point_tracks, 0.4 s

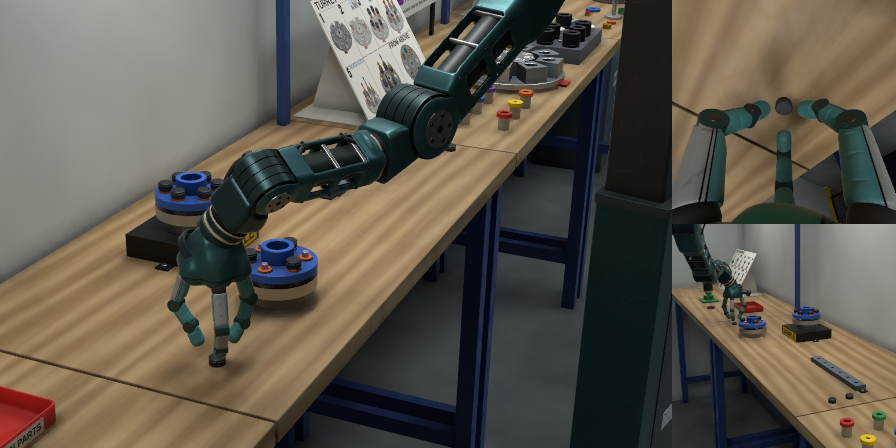R -158 152 1489, -1 92 39, 96 12 -26, 36, tips 0 -27 153, 23 13 153, -22 13 152. Base. Camera 760, 1 -92 -39
0: (213.1, 255.3, 1.443)
1: (196.5, 334.5, 1.497)
2: (235.6, 340.7, 1.482)
3: (0.000, -0.027, 0.153)
4: (0.023, 0.013, 0.153)
5: (-0.022, 0.013, 0.152)
base: (0.000, 0.000, 0.000)

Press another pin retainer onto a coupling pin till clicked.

0: (213.7, 269.8, 1.454)
1: (198.3, 348.1, 1.507)
2: (234.8, 354.1, 1.493)
3: (0.000, -0.023, 0.153)
4: (0.020, 0.011, 0.153)
5: (-0.021, 0.012, 0.153)
